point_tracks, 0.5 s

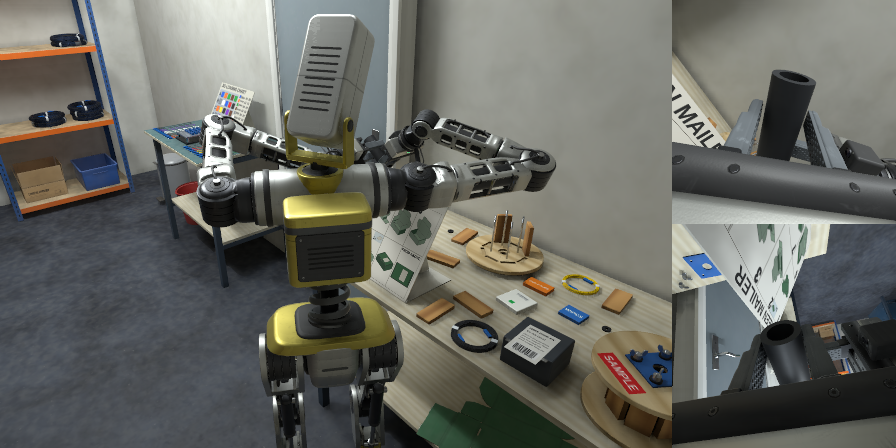R 147 -179 1405, -42 38 82, -79 29 -54, 37. L 121 -223 1418, 79 -29 53, 35 -50 -79, 45. Base. Camera 1620, -2 -89 -46
0: (406.4, 141.4, 1.306)
1: (391.4, 160.5, 1.420)
2: (377.3, 164.8, 1.389)
10: (344.2, 157.6, 1.354)
11: (380.1, 141.8, 1.392)
12: (371.1, 155.5, 1.444)
base: (0.000, 0.000, 0.000)

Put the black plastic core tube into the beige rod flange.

0: (406.5, 141.3, 1.306)
1: (394.2, 159.6, 1.426)
2: (374.4, 165.6, 1.383)
10: (344.2, 157.6, 1.354)
11: (378.8, 143.8, 1.400)
12: (372.2, 153.6, 1.437)
